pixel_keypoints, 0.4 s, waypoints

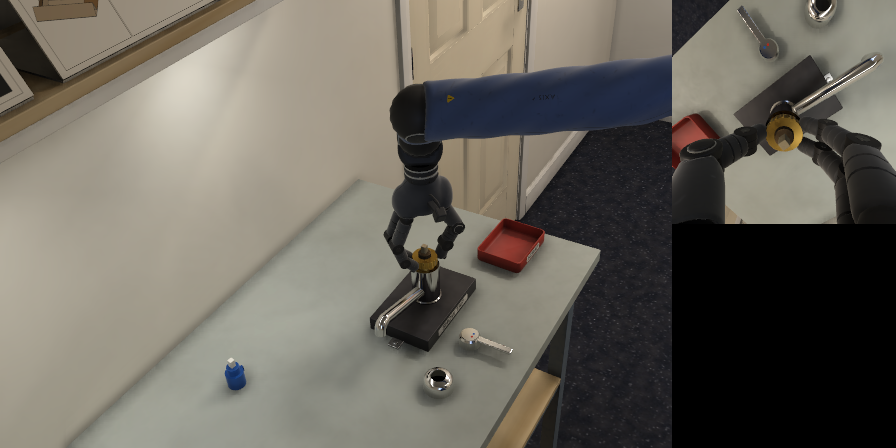R 169 57 1399, 11 80 59, -96 24 -15, 39, tips 0 -33 176, 15 29 178, -15 28 178. Camera 1896, -10 -79 -60

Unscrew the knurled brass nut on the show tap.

R586466499592531507584552491t500523492i500483495m500482495
